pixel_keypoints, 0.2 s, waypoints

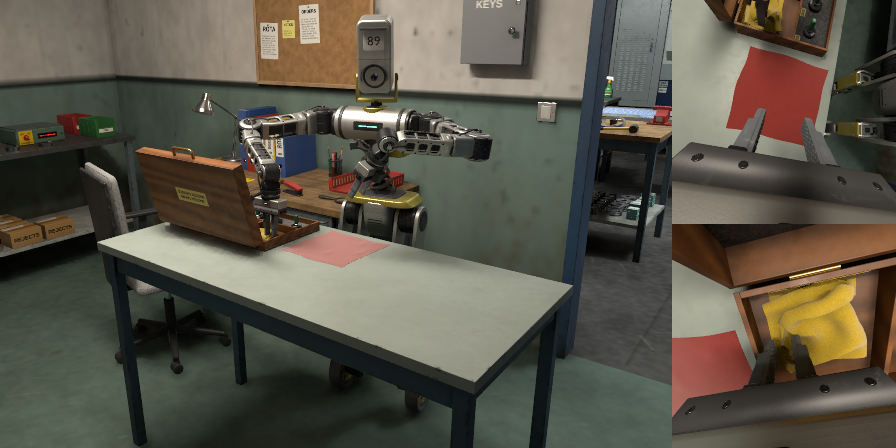R -224 29 2024, -2 96 26, -80 -17 58, 22. L 68 -102 1879, -41 71 57, 61 -25 75, 49. Base. Camera 680, -1 -95 -30

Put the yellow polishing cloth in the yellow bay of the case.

R433454497439507500430503498 L537408500 B500500500
